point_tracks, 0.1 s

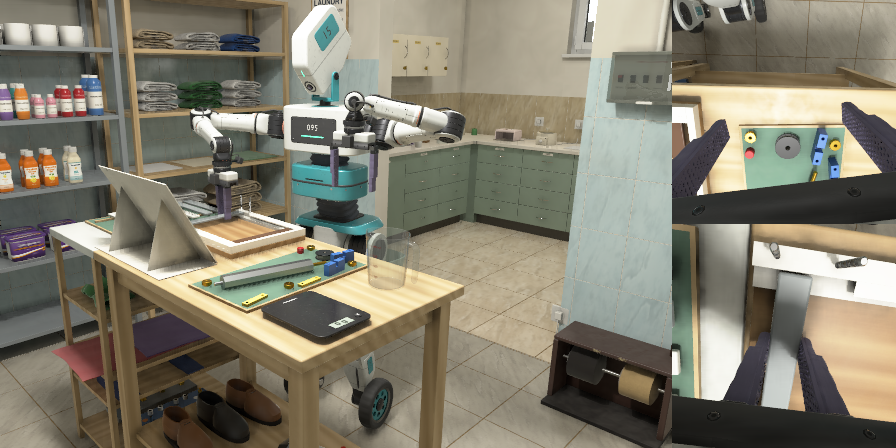R -411 -32 2105, -1 96 27, 70 19 -69, 32. L 54 -122 1797, -1 96 26, 82 16 -55, 128. Base. Camera 572, 1 -96 -26
0: (222.0, 182.2, 2.073)
1: (219.6, 212.9, 2.123)
2: (227.5, 215.5, 2.087)
10: (352.9, 146.0, 1.765)
11: (372.5, 187.0, 1.756)
12: (333.0, 181.4, 1.838)
base: (0.000, 0.000, 0.000)

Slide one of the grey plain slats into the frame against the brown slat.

0: (224.4, 184.1, 2.065)
1: (222.6, 215.2, 2.112)
2: (229.1, 217.3, 2.083)
10: (353.0, 146.0, 1.765)
11: (372.5, 187.0, 1.756)
12: (333.1, 181.4, 1.838)
